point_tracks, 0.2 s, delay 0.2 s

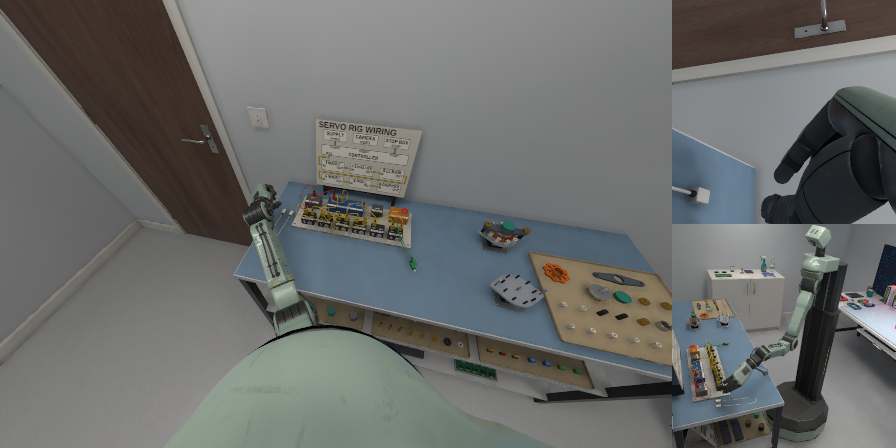R -257 -99 949, 37 -2 93, -70 -66 27, 5, tips 20 39 149, 21 74 150, 8 52 90, -13 49 80. Base. Head -8 50. Camera 778, 0 -65 -76
0: (254.5, 197.3, 0.838)
1: (276.3, 201.6, 0.946)
2: (272.6, 197.9, 0.953)
3: (0.020, 0.039, 0.149)
4: (0.021, 0.074, 0.150)
5: (0.008, 0.052, 0.090)
6: (-0.013, 0.049, 0.080)
base: (0.000, 0.000, 0.000)
head: (-0.133, 0.869)

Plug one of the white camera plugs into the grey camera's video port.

0: (253.7, 204.2, 0.868)
1: (275.3, 206.1, 0.975)
2: (271.0, 203.8, 0.983)
head: (-0.131, 0.869)
